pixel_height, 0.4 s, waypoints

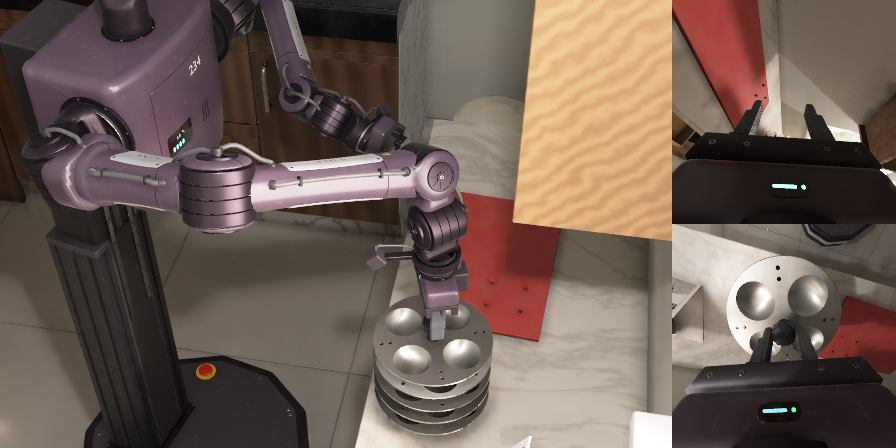R 100 1197 1039, 1 100 0, -11 0 99, 31. L 114 1242 1428, 81 26 -52, 22 -96 -14, 60. Base. Camera 1387, -3 69 72, 100 4 0

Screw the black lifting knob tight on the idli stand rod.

R433321189500500500512 L426174144 B500500500
